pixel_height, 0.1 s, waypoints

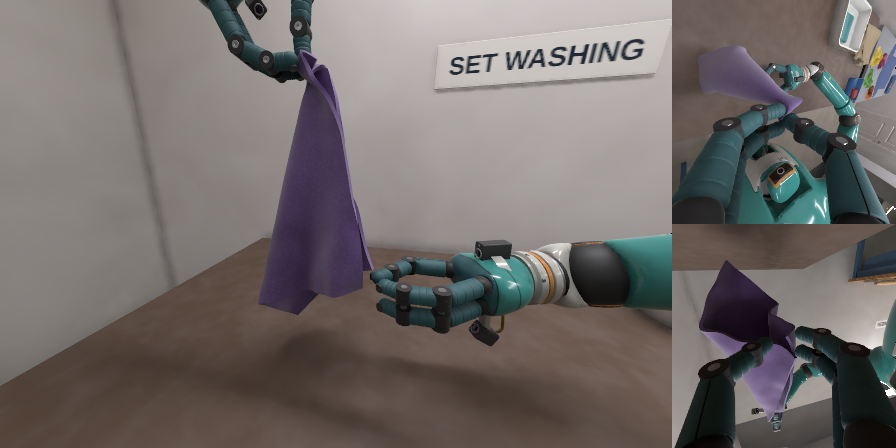R 60 137 232, -100 7 -1, 1 0 -100, 24, tips 0 -21 146, 12 20 146, -12 20 146. L -42 -107 269, 60 79 -11, 78 -61 -13, 0, tips 0 7 144, 12 -7 145, -12 -6 145. Base. Head 15 15. Camera 290, 0 26 97, 100 0 0

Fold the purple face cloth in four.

R380286152500500500499t500499500i500500500m500500500 L294056396t500488494i500508496m500507497 B500500500 E498500
